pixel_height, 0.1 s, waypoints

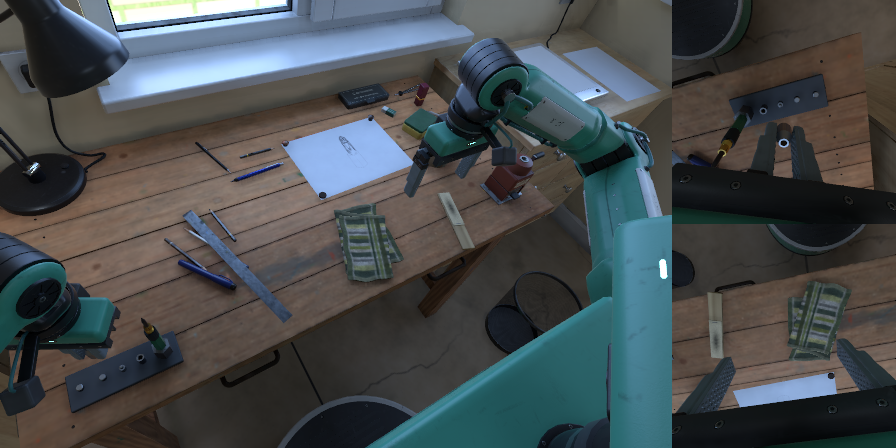R 250 470 462, 0 100 0, -87 0 -48, 110. L -260 564 166, 0 100 0, -100 0 -7, 16. Base. Camera 699, 11 80 59, 99 -14 0

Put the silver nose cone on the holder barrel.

R436179229500500500500 L088345145500482500494
